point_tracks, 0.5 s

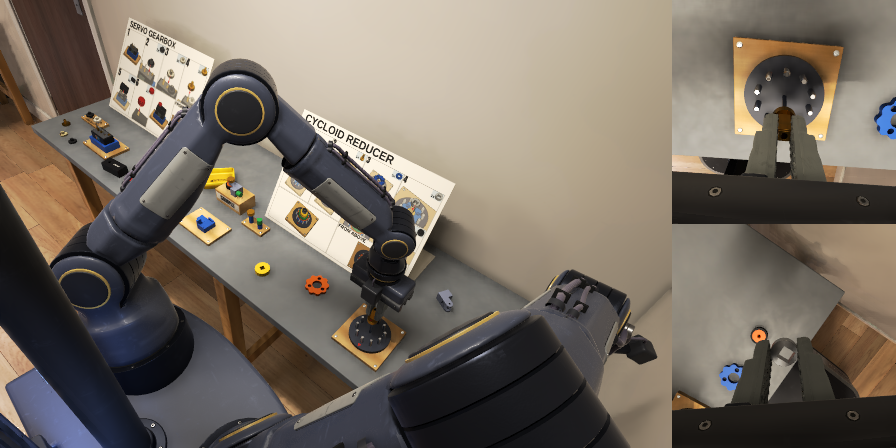R 295 253 629, 10 72 69, -2 70 -72, 21. L 78 173 857, -8 71 70, 77 48 -41, 10. Base. Camera 809, 8 -71 -70
0: (558.1, 354.6, 0.546)
1: (532.3, 382.7, 0.644)
2: (541.1, 410.0, 0.615)
10: (383.4, 271.8, 0.773)
11: (380.1, 314.3, 0.851)
12: (368.1, 305.9, 0.863)
base: (0.000, 0.000, 0.000)

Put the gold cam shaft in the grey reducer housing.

0: (558.2, 354.6, 0.546)
1: (534.5, 389.4, 0.637)
2: (538.8, 402.9, 0.622)
10: (382.7, 273.7, 0.776)
11: (377.6, 314.5, 0.856)
12: (369.5, 308.9, 0.864)
